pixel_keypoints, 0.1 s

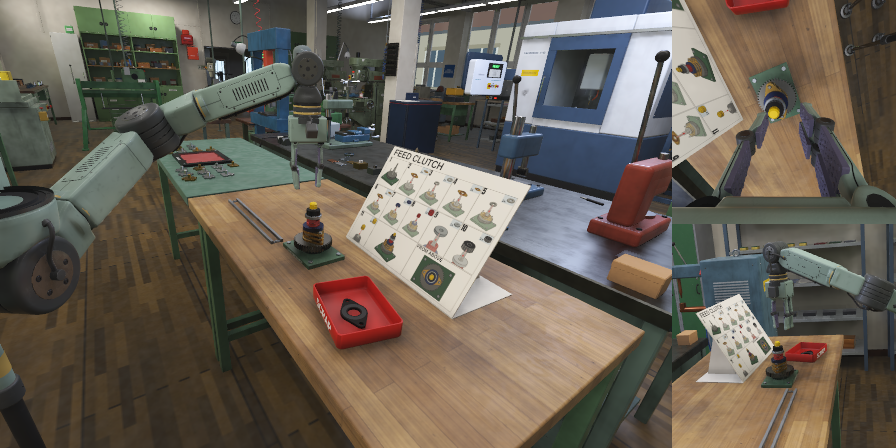R -70 -109 838, -3 92 39, -98 5 -20, 40. Base. Camera 1304, 4 -92 -39

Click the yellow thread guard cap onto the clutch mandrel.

R456349456469428458444428458 B500500500
